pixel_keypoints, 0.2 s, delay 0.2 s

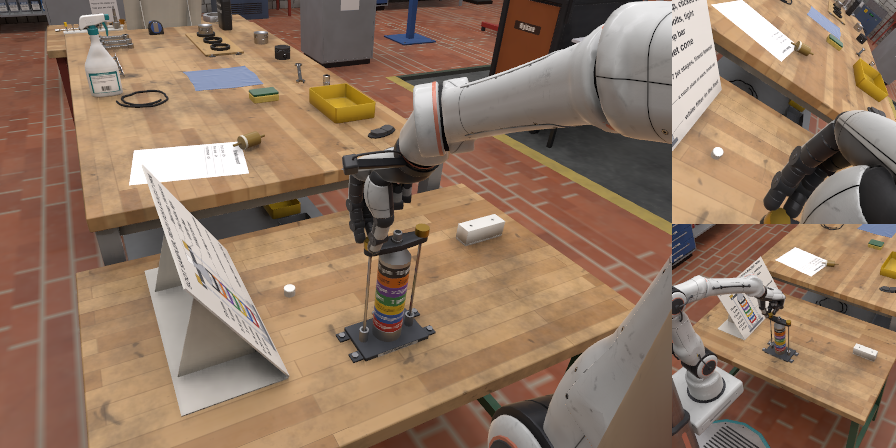R 58 22 829, -3 84 54, -32 -52 79, 15, tips 22 49 176, 33 82 178, 8 88 178, -14 61 80, -31 59 72. Base. Camera 725, 3 -84 -55

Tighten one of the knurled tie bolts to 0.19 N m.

R538422500533523506532513494t501512496i499494498m500493498r499500500l501500500
